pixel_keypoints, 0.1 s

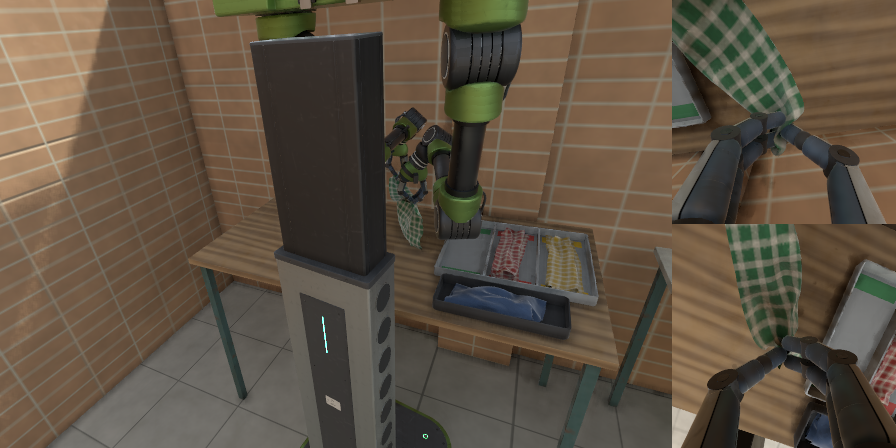R 265 -87 1319, 10 72 69, 99 -10 -4, 0, tips 0 -6 142, 12 6 144, -12 6 144. L 245 -193 1519, 9 87 48, -76 -25 60, 0, tips 0 4 141, 12 -7 145, -12 -6 145. Base. Camera 771, -8 -88 -47

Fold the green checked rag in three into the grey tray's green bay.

R581405488577448492583447490t500516492i500487494m500488494 L563369495562413495566414495t500484491i500515493m500514493 B500500500
